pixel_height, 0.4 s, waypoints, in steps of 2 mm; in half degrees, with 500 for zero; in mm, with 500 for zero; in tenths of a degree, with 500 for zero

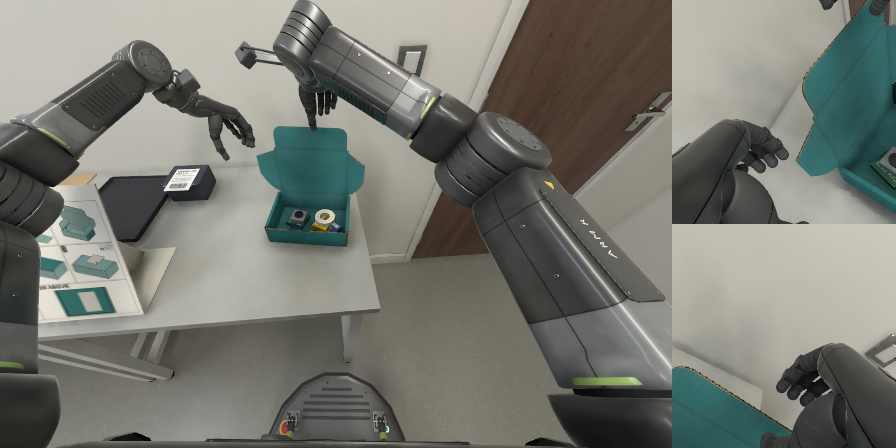R -51 236 556, 1 97 22, 7 -22 97, 42, tips 15 18 125, 21 75 126, 4 76 125, -12 75 122, -28 78 109. L -257 310 541, 13 98 -12, -54 -3 -84, 65, tips 15 -7 124, 21 -87 126, 4 -87 125, -12 -88 121, -28 -91 109. Base. Camera 1382, 0 75 66, 100 0 0

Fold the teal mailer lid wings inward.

R315129556502501499490t500508499i500493499m500497499r500498500l500497500 L243158521500500500531t500519498i500482499m500481500r500482500l500489495 B500500500
